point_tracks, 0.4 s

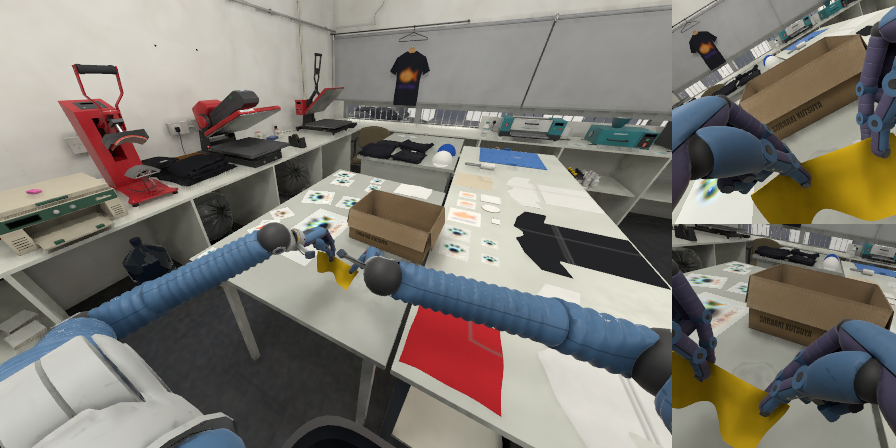R 58 142 730, -43 44 79, 54 -57 61, 0, tips 12 31 144, 15 45 143, 6 36 78, -10 35 58. L -16 110 767, 43 68 60, -46 73 -50, 0, tips 17 -33 144, 15 -49 143, 6 -33 76, -9 -32 68. Camera 648, 0 -84 -54
0: (373.4, 254.4, 0.635)
1: (351.2, 268.7, 0.724)
2: (354.2, 264.4, 0.736)
3: (0.012, 0.031, 0.144)
4: (0.015, 0.045, 0.143)
5: (0.006, 0.036, 0.078)
6: (-0.010, 0.035, 0.058)
10: (312.9, 232.2, 0.696)
11: (328.8, 257.4, 0.762)
12: (331.6, 252.7, 0.772)
13: (0.017, -0.033, 0.144)
14: (0.015, -0.049, 0.143)
15: (0.006, -0.033, 0.076)
16: (-0.009, -0.032, 0.068)

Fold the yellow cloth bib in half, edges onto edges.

0: (373.7, 254.4, 0.635)
1: (351.4, 268.7, 0.723)
2: (354.4, 264.5, 0.735)
3: (0.017, 0.065, 0.138)
4: (0.022, 0.014, 0.124)
5: (0.007, 0.035, 0.075)
10: (309.9, 230.6, 0.701)
11: (325.9, 255.7, 0.768)
12: (328.7, 251.1, 0.778)
13: (0.015, -0.037, 0.144)
14: (0.015, -0.045, 0.142)
15: (0.006, -0.034, 0.078)
